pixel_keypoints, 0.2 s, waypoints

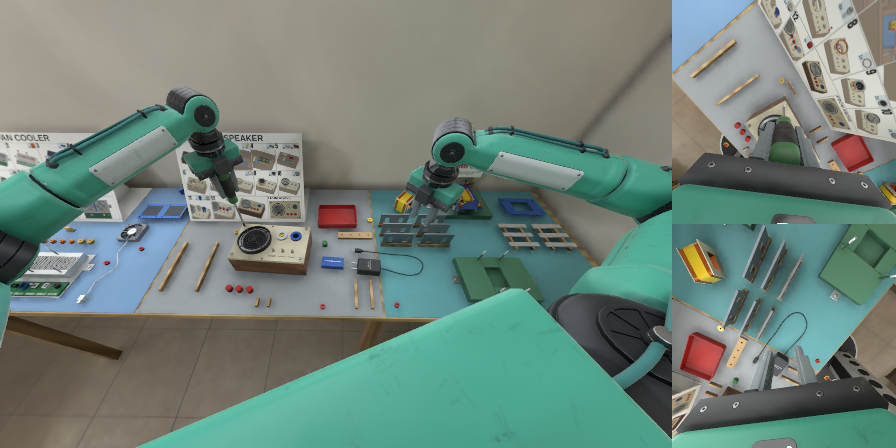R 222 -18 583, 0 66 75, 64 58 -51, 30. L -290 -92 604, -3 65 76, 70 -53 48, 29. Base. Head -20 49. Camera 616, 0 -66 -75

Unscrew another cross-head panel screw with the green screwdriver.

R599433501 L375390504395446493390453511 B500500500 E500500
